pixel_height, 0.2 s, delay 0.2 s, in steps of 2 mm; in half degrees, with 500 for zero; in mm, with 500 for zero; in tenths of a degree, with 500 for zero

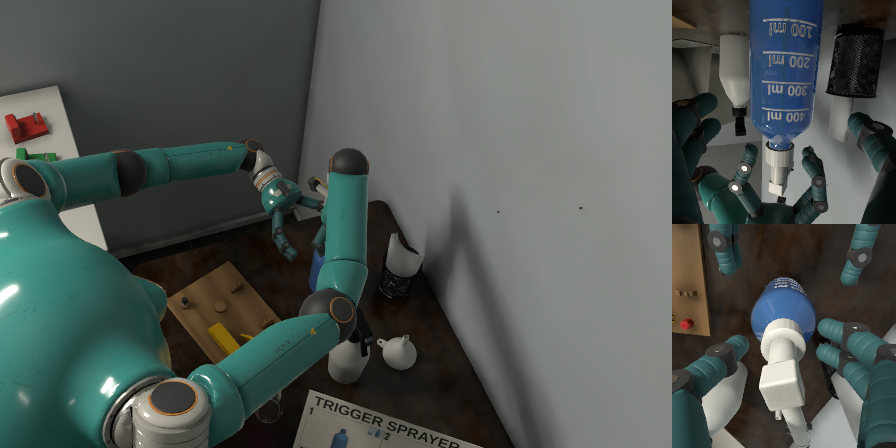R 160 1441 960, 0 100 0, 64 0 77, 57, tips 0 -38 145, 12 36 147, -12 35 146. L 123 1509 1006, 64 21 -74, 76 0 65, 108, tips 0 63 145, 12 -62 147, -12 -62 147. Base. Camera 2300, 9 82 57, 99 -11 0

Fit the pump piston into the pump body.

R336223456t500500500i500501500m500501500 L312237395500500500501t500500500i500500500m500500500 B500500500
